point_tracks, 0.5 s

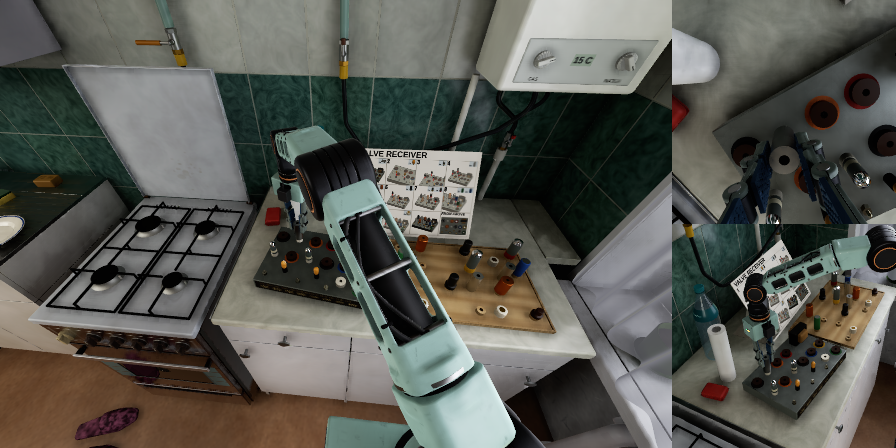R -121 1 859, 0 72 69, 89 31 -33, 26. Base. Camera 712, 0 -72 -69
0: (292.6, 193.2, 0.775)
1: (290.6, 221.1, 0.866)
2: (303.0, 225.7, 0.851)
base: (0.000, 0.000, 0.000)

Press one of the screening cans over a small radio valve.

0: (292.9, 195.7, 0.782)
1: (291.9, 223.5, 0.871)
2: (302.2, 227.3, 0.858)
